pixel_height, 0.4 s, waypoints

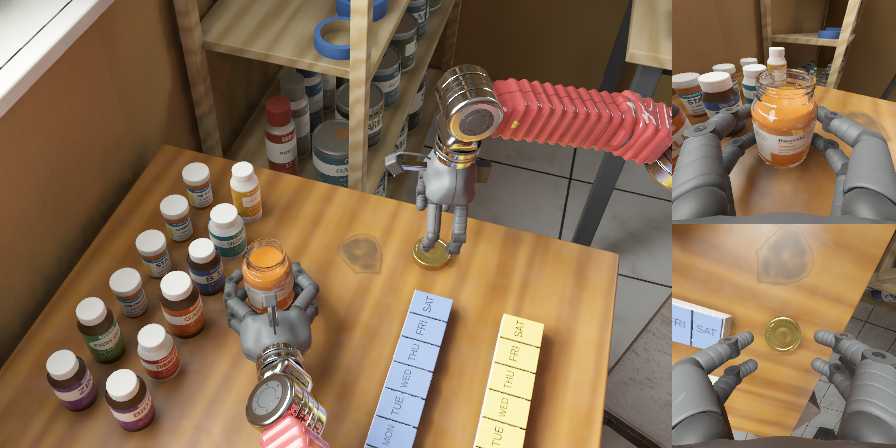R 145 816 701, -8 100 0, 0 0 100, 64, tips 19 -40 141, 18 40 141, -18 40 141, -18 -40 141. L -99 837 613, -16 22 96, 99 0 17, 62, tips 18 39 146, 18 -39 147, -18 -38 146, -18 38 146. Camera 885, 0 76 65, 100 0 0

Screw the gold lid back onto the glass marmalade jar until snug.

R430249014500503492501t500500500i500499499m500500500r500500500 L268282048500500500485t500463488i500550478m500548482r500450479
